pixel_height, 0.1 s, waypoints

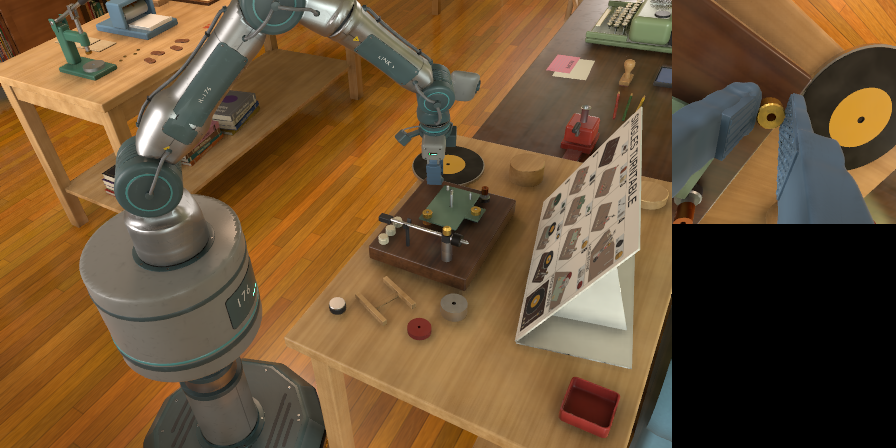R 149 802 1137, 5 97 24, 20 -24 95, 18. Base. Camera 876, -7 63 77, 99 10 0

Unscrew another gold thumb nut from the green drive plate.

R434177053500531500494 B500500500
